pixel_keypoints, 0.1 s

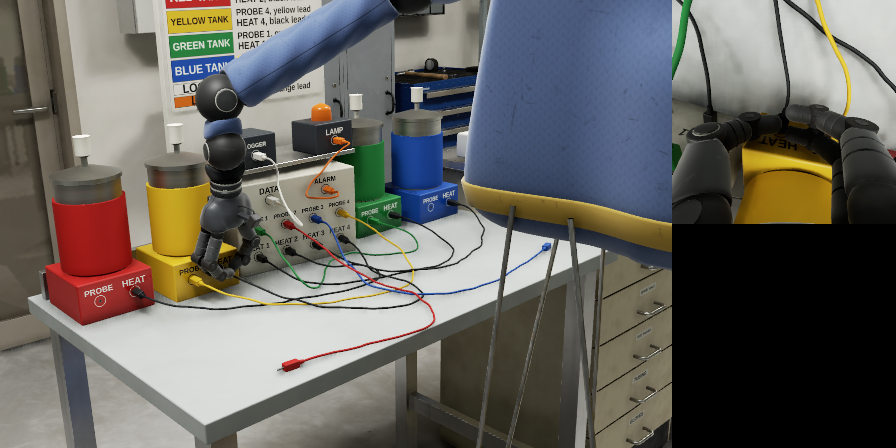R -216 96 1570, -4 89 46, -67 32 -67, 3, tips 0 -14 159, 15 11 161, -15 12 162. Base. Camera 575, -3 -96 -28

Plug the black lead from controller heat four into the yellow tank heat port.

R391491500398567501387574498t500498500i500502500m500502500 B500500500
